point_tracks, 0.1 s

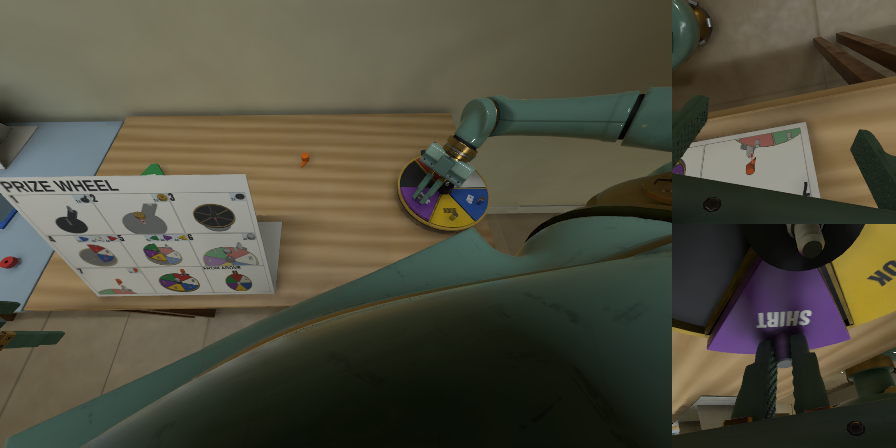R 218 -71 585, -43 71 56, 71 65 -28, 13. L -548 175 405, 0 43 90, -91 -37 18, 110. Base. Camera 568, 0 -43 -90
0: (453.1, 154.6, 0.519)
1: (414.6, 191.7, 0.590)
2: (424.9, 199.5, 0.581)
10: (-85.2, 317.8, 0.297)
11: (3.8, 305.5, 0.417)
12: (52.6, 338.1, 0.394)
base: (0.000, 0.000, 0.000)

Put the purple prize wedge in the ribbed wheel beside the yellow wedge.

0: (451.9, 156.0, 0.521)
1: (416.3, 194.2, 0.594)
2: (422.6, 198.9, 0.588)
10: (-85.3, 317.9, 0.297)
11: (3.7, 305.6, 0.417)
12: (52.6, 338.1, 0.393)
